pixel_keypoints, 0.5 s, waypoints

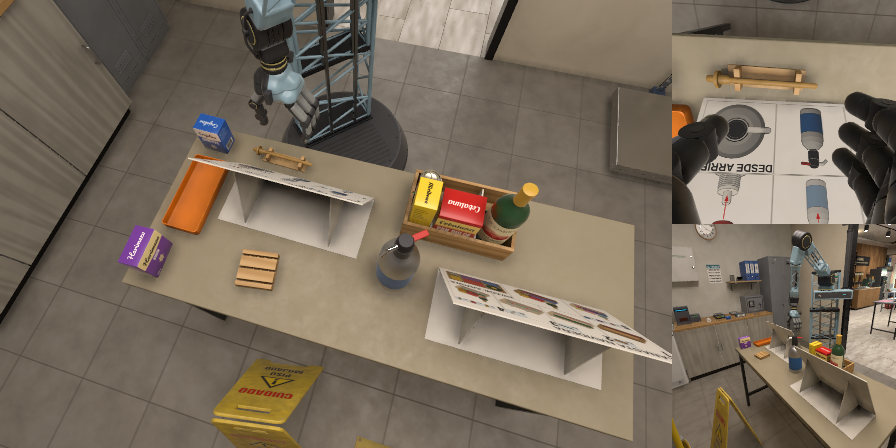R -133 -267 1006, 3 50 87, 96 24 -17, 104, tips 0 -65 176, 30 63 178, 0 63 178, -30 62 178. Camera 1003, -4 -38 -92

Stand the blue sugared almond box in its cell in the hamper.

R366277550359323546401338547t500500500i500499500m500500500r500500500
